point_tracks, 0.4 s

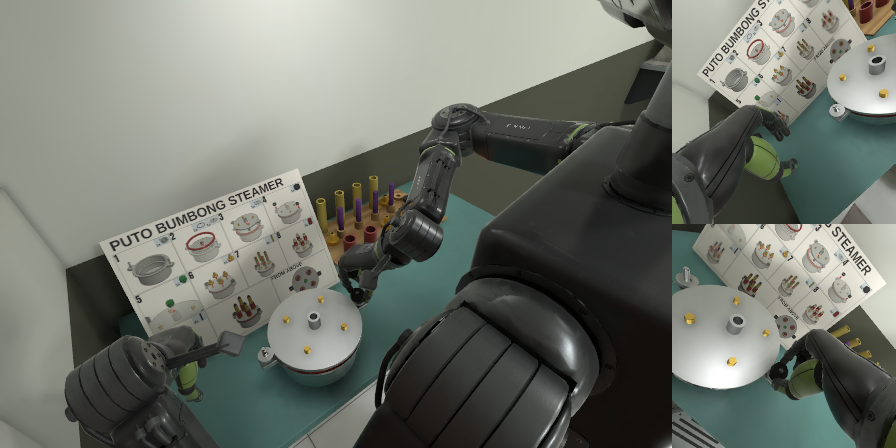R 45 140 694, 5 78 62, -77 -37 53, 12, tips 14 28 125, 15 66 125, 6 44 70, -10 41 62, -21 41 56. L -216 239 524, 6 78 62, 35 57 -75, 36, tips 15 -21 124, 24 -72 125, 7 -72 125, -10 -40 66, -21 -39 60. Base. Camera 1470, -6 -78 -62
0: (356.1, 248.2, 0.619)
1: (363.3, 294.9, 0.685)
2: (350.8, 287.5, 0.702)
3: (0.014, 0.028, 0.125)
4: (0.015, 0.066, 0.125)
5: (0.006, 0.044, 0.070)
6: (-0.010, 0.041, 0.062)
7: (-0.021, 0.041, 0.056)
10: (166.7, 331.9, 0.449)
11: (195.9, 394.2, 0.503)
12: (194.6, 361.4, 0.545)
13: (0.015, -0.021, 0.124)
14: (0.024, -0.072, 0.125)
15: (0.007, -0.072, 0.125)
16: (-0.010, -0.040, 0.066)
17: (-0.021, -0.039, 0.060)
base: (0.000, 0.000, 0.000)

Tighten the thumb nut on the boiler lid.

0: (355.9, 248.2, 0.618)
1: (364.8, 295.9, 0.682)
2: (349.1, 286.7, 0.703)
3: (0.009, 0.023, 0.125)
4: (0.020, 0.072, 0.125)
6: (-0.010, 0.041, 0.063)
10: (166.5, 332.1, 0.449)
11: (195.8, 394.3, 0.503)
12: (194.5, 361.6, 0.544)
16: (-0.010, -0.041, 0.066)
